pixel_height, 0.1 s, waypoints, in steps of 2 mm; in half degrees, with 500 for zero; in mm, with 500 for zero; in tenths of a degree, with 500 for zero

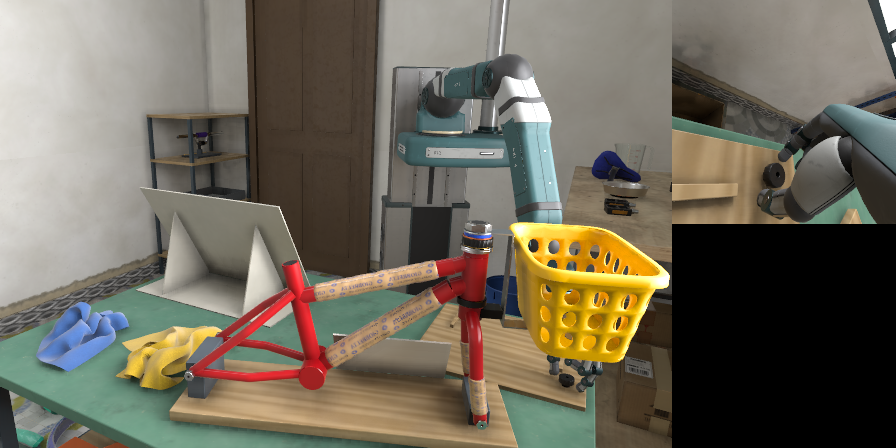R 413 466 748, -20 98 -9, 44 1 -90, 23, tips 15 20 124, 15 73 125, 6 43 74. Base. Camera 1234, 0 26 97, 100 -2 0

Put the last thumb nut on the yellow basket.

R567375384500500500499t500502500i500498500m500500500 B500500500
